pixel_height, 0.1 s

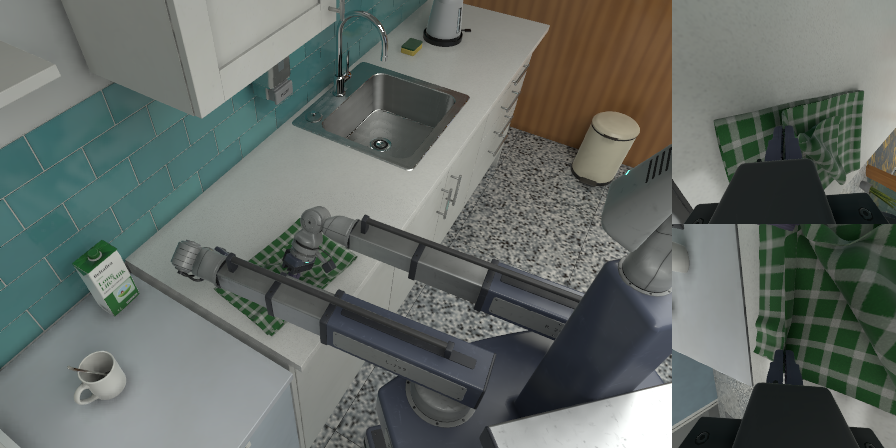R -135 1084 721, -36 83 -42, 55 56 63, 2. L -262 1085 815, 32 83 45, 55 -55 62, 3. Camera 1123, 0 74 67, 100 0 0

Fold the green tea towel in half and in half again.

R281301037502500499498 L237272037498500501498
